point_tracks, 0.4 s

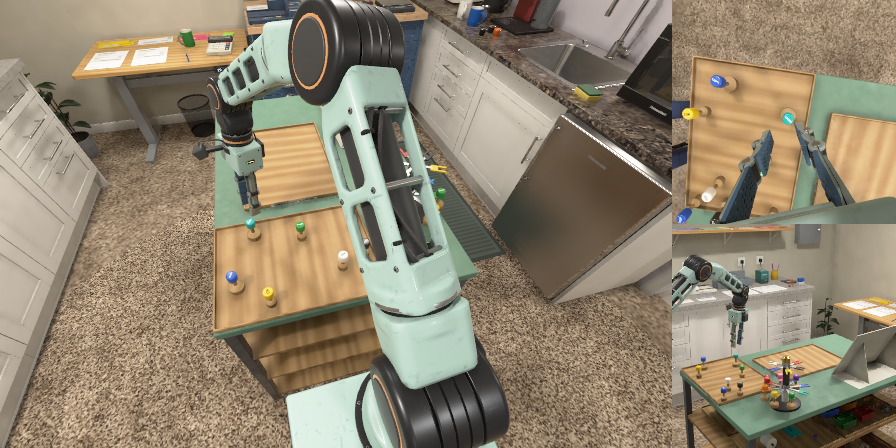R -223 -56 769, -7 69 72, -62 -60 51, 40. Base. Head -15 50. Camera 703, 0 -64 -77
0: (241.7, 162.4, 0.683)
1: (254.2, 208.0, 0.754)
2: (243.4, 195.0, 0.784)
base: (0.000, 0.000, 0.000)
head: (-0.261, 0.872)

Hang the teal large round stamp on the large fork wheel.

0: (239.6, 170.5, 0.702)
1: (251.8, 214.0, 0.773)
2: (241.0, 201.1, 0.803)
head: (-0.260, 0.871)
